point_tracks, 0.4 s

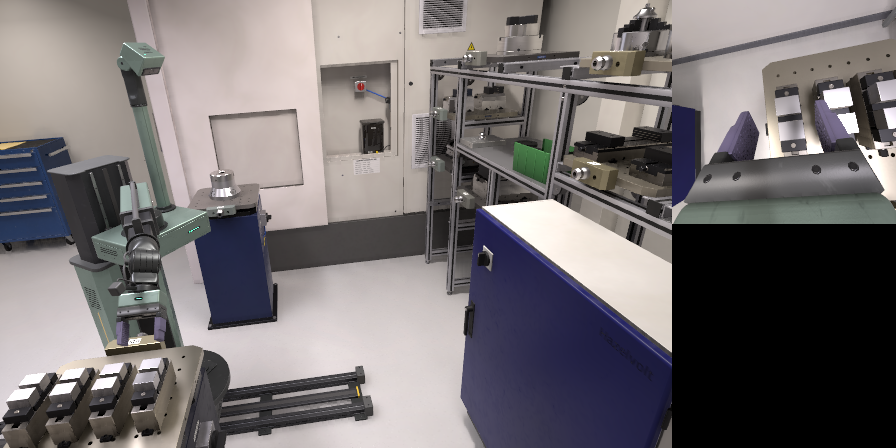R -452 264 933, 14 91 -40, -99 11 -9, 70. Base. Camera 836, -6 -91 -40
0: (142.8, 286.8, 0.981)
1: (160.2, 334.3, 0.938)
2: (119.9, 339.6, 0.929)
base: (0.000, 0.000, 0.000)

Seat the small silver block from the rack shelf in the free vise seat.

0: (137.6, 270.2, 0.961)
1: (155.5, 318.2, 0.919)
2: (114.3, 323.5, 0.911)
